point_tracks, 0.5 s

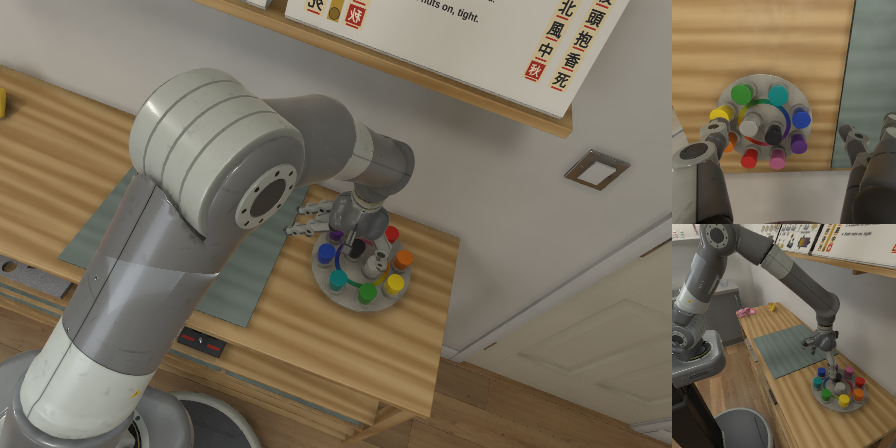R 23 51 900, -19 53 82, -90 -42 7, 152, tips 0 -87 177, 30 125 157, 0 88 178, -30 125 157. Base. Camera 926, 19 -53 -82
0: (358.5, 216.1, 0.801)
1: (381.5, 263.2, 0.894)
2: (309.9, 229.6, 0.906)
3: (0.000, -0.087, 0.177)
4: (0.030, 0.125, 0.157)
5: (0.000, 0.088, 0.178)
6: (-0.030, 0.125, 0.157)
base: (0.000, 0.000, 0.000)

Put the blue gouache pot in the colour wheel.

0: (380.6, 239.1, 0.757)
1: (402.4, 286.1, 0.850)
2: (326.8, 250.5, 0.862)
3: (0.000, -0.093, 0.176)
5: (0.000, 0.091, 0.178)
6: (-0.030, 0.124, 0.158)
